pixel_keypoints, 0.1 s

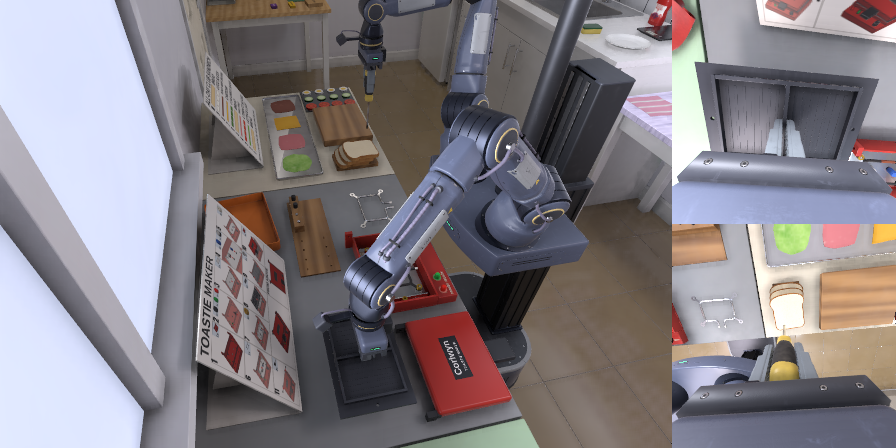R 101 -428 1297, 1 73 69, -20 -67 71, 29. L 59 259 847, 1 73 68, -20 -67 72, 5. Base. Camera 1691, -1 -73 -69

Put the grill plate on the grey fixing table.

R533234500532295508530291492 L528655515525698511527710516 B500500500
